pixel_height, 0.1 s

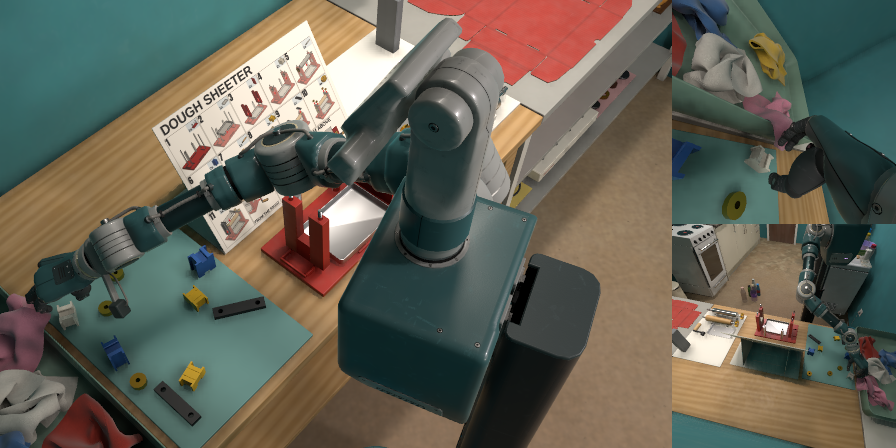R -495 1144 691, -24 93 26, -92 -13 -37, 42, tips 15 18 125, 23 75 126, 7 75 125, -10 40 67, -21 39 60. Base. Camera 1220, 0 80 60, 100 0 0

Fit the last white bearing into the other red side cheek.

R063301070500501501499t500500500i500499500r500500501l500500500 B500500500
